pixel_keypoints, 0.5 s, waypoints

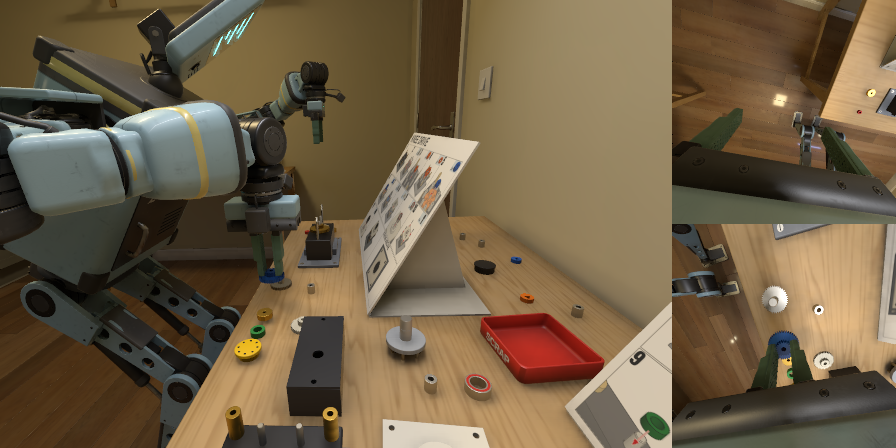R -112 74 536, 4 95 31, 100 -3 -6, 18. L -61 -294 1087, 4 95 30, -5 31 -95, 110. Base. Camera 297, -5 -95 -30

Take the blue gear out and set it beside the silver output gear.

R428493522427591520446591521 L479318499480374499483371499 B500500500
